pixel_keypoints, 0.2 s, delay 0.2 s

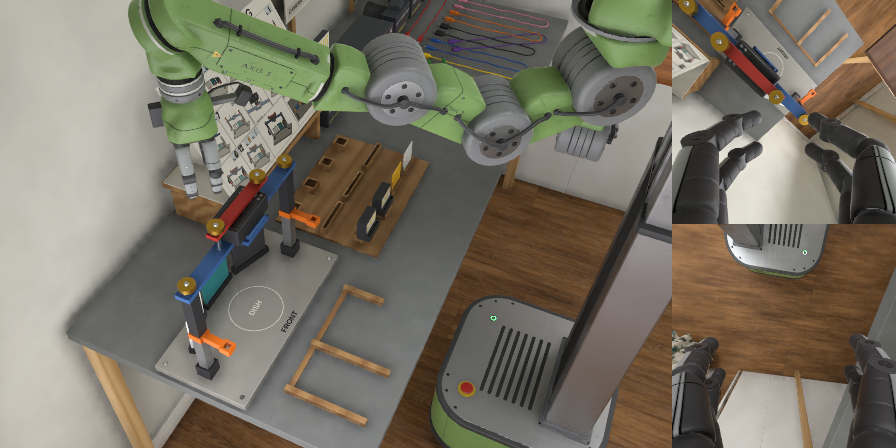R 619 -250 1683, 0 68 73, -96 -19 18, 126, tips 18 -74 147, 18 74 147, -18 74 147, -18 -74 147. L -201 -74 993, 0 68 73, 32 70 -64, 46, tips 18 31 147, 18 -31 147, -18 -31 147, -18 31 147. Base. Camera 1133, 0 -68 -73

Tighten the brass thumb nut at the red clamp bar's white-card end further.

R758290499775357499715342499m500500500r500500500 L356364534382473536355439526t500500500i500500500m500500500r500500500 B500500500
